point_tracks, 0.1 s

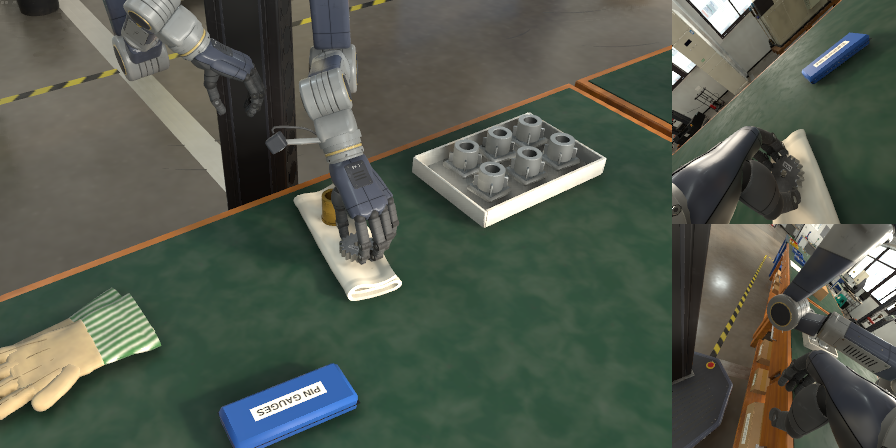R -182 -212 1320, 0 78 63, 97 -16 19, 32, tips 15 23 124, 21 70 125, 4 70 125, -12 71 121, -27 72 109. L 29 31 1162, 0 78 63, -51 -54 67, 49, tips 14 -16 124, 21 -79 125, 3 -80 126, -13 -73 121, -28 -75 109. Camera 797, 0 -78 -63
0: (227.3, 42.4, 1.244)
1: (219.2, 106.5, 1.315)
2: (248.0, 102.9, 1.324)
3: (0.015, 0.023, 0.124)
4: (0.021, 0.070, 0.125)
5: (0.004, 0.070, 0.125)
6: (-0.012, 0.071, 0.121)
7: (-0.027, 0.072, 0.109)
10: (354.9, 180.8, 1.086)
11: (342.2, 230.7, 1.185)
12: (365.2, 255.1, 1.138)
13: (0.014, -0.016, 0.124)
14: (0.021, -0.079, 0.125)
15: (0.003, -0.080, 0.126)
16: (-0.013, -0.073, 0.121)
17: (-0.028, -0.075, 0.109)

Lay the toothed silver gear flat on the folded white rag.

0: (227.3, 42.5, 1.244)
1: (219.2, 106.7, 1.314)
2: (248.1, 103.0, 1.324)
4: (0.021, 0.071, 0.125)
7: (-0.027, 0.073, 0.109)
10: (355.2, 189.0, 1.094)
11: (345.0, 240.3, 1.188)
12: (362.9, 259.6, 1.152)
13: (0.014, -0.030, 0.122)
14: (0.021, -0.070, 0.124)
15: (0.004, -0.075, 0.124)
16: (-0.013, -0.071, 0.121)
